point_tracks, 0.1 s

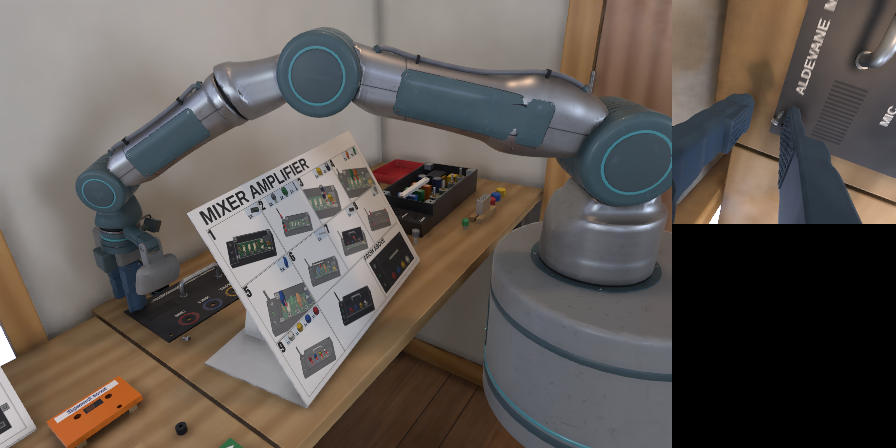R -372 144 836, -8 84 53, 78 38 -50, 30. Base. Camera 1282, -7 -90 -43
0: (123.5, 248.0, 0.772)
1: (127.3, 294.2, 0.848)
2: (142.3, 306.9, 0.824)
base: (0.000, 0.000, 0.000)

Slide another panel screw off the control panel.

0: (122.0, 247.5, 0.775)
1: (125.9, 293.6, 0.852)
2: (140.8, 306.2, 0.827)
